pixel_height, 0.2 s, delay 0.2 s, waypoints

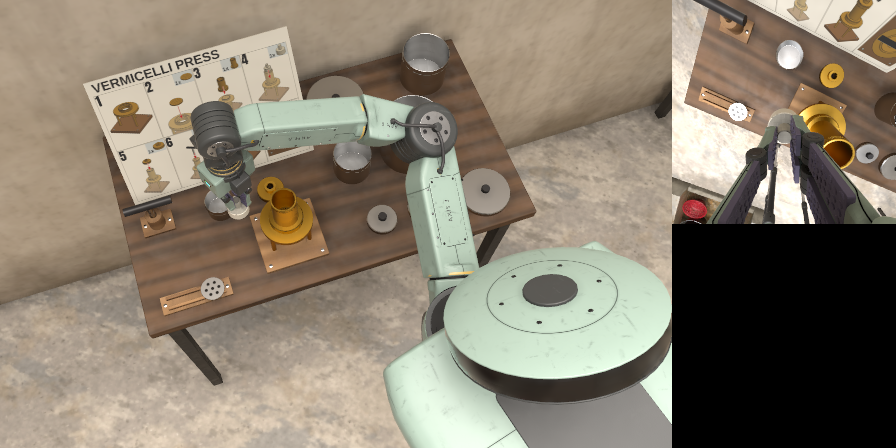R -190 1186 562, -1 100 0, 72 1 69, 14. Base. Camera 1419, 0 92 40, 100 0 0

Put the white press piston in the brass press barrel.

R261187257500468499495 B499500500
